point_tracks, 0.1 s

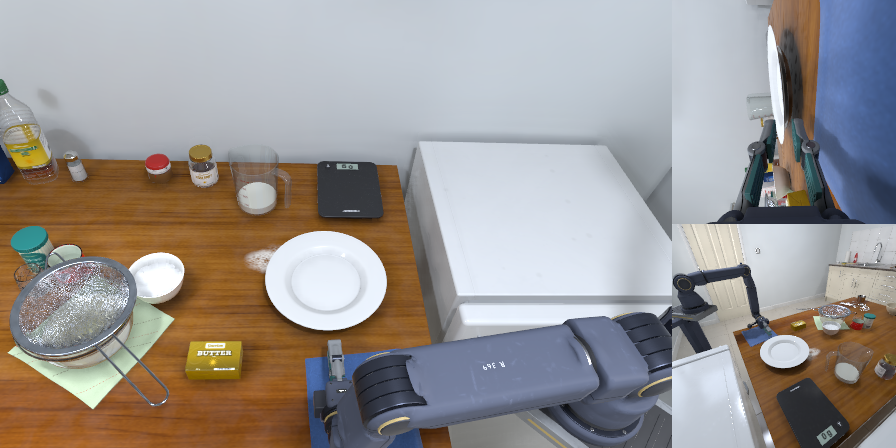R -3 249 913, -10 -59 80, -4 80 59, 19. Camera 884, 6 -68 -73
0: (340.4, 407.6, 0.817)
1: (333.9, 344.8, 0.901)
2: (333.1, 357.8, 0.924)

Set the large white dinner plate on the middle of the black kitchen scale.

0: (340.6, 406.8, 0.818)
1: (334.1, 344.2, 0.902)
2: (333.3, 357.2, 0.925)
